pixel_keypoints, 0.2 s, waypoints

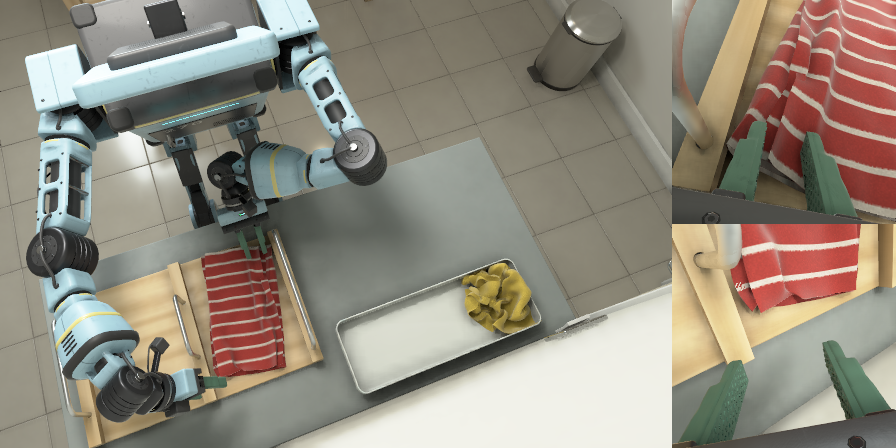R -263 338 1044, 47 23 85, 83 -45 -33, 60. L -193 64 1220, 24 89 39, -93 32 -16, 29. Base. Camera 1205, 4 -35 -94

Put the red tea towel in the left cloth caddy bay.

R328747500 L404473504412544504428536503 B500500500
